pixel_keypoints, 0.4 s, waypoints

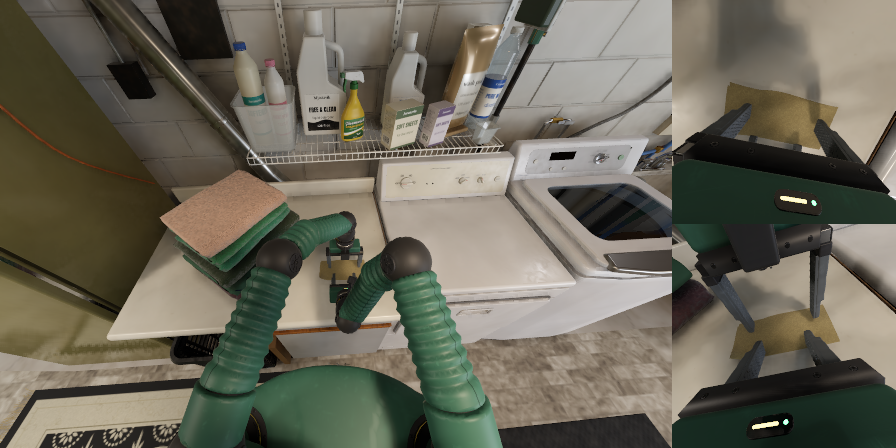R 32 212 896, -1 -24 97, 100 -3 0, 68. L 34 165 927, 2 66 75, 100 -3 0, 108. Base. Head 2 49. Camera 837, -2 -66 -76

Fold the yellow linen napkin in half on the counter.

R507602500494578500516577500 L508533500 B500500500
